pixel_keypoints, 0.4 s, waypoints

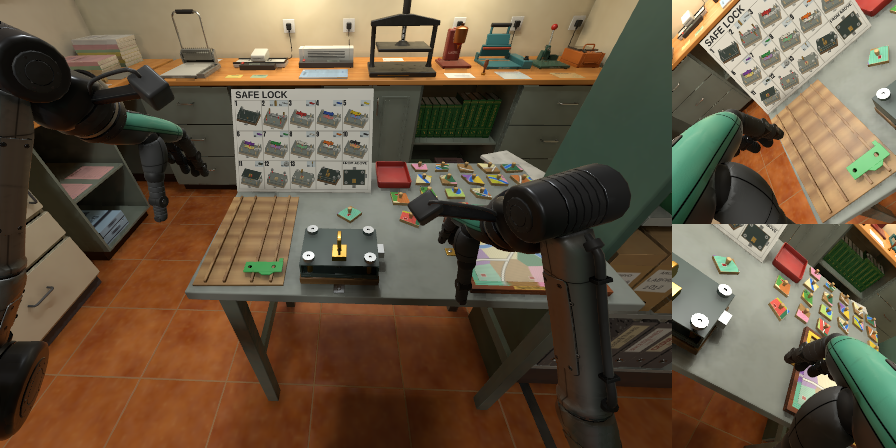R 182 62 436, 1 76 65, 11 -65 75, 96, tips 15 -12 123, 21 106 124, 4 106 125, -13 107 122, -28 104 102. L -235 -53 431, 1 76 65, -11 65 -75, 96, tips 15 12 123, 21 -106 124, 4 -106 125, -13 -107 122, -28 -104 102. Base. Head 6 34. Camera 1306, -1 -76 -66

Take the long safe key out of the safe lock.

R640464499 L311327499 B573477500
